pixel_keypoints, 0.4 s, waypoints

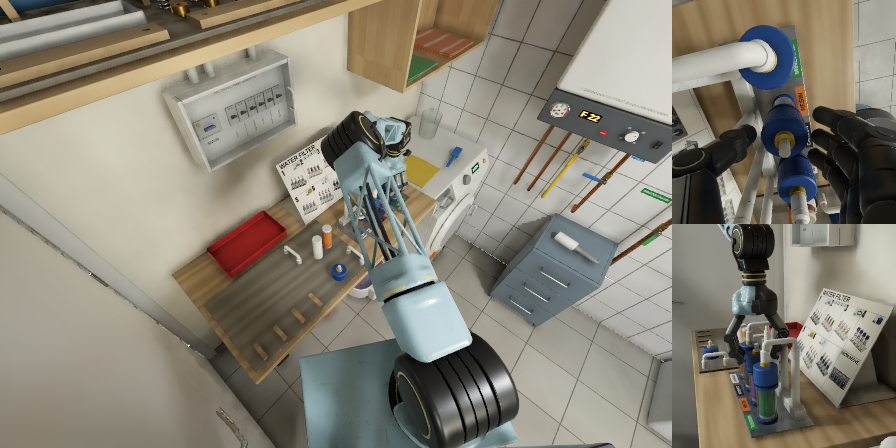R 226 -170 1272, 1 62 79, 52 67 -53, 68, tips 0 -46 176, 30 42 178, 0 45 178, -30 43 178. Camera 1046, 0 -62 -78

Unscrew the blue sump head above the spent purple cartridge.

R554401482545426481556441486t500500500i500500500m500499500r500500500
